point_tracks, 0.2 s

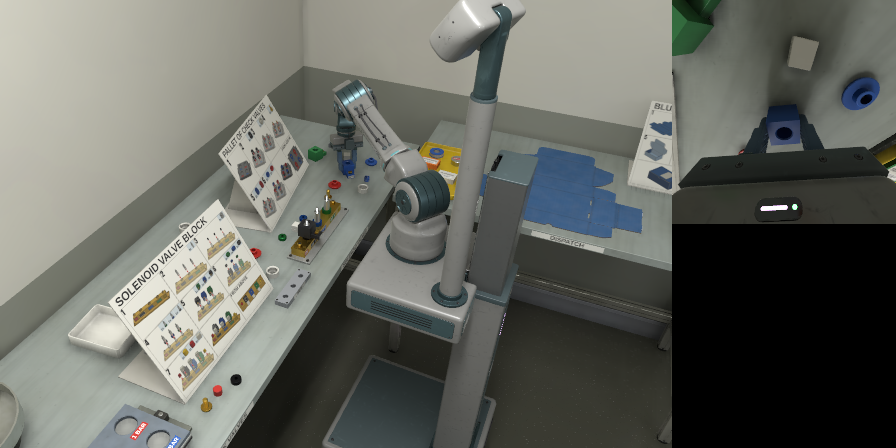R 41 -211 2156, 4 89 46, 96 -16 23, 40. Base. Camera 1148, 1 -80 -60
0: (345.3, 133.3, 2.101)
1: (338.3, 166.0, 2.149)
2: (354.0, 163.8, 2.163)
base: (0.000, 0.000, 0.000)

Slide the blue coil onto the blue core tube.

0: (345.4, 131.7, 2.096)
1: (340.1, 164.3, 2.146)
2: (352.6, 162.5, 2.157)
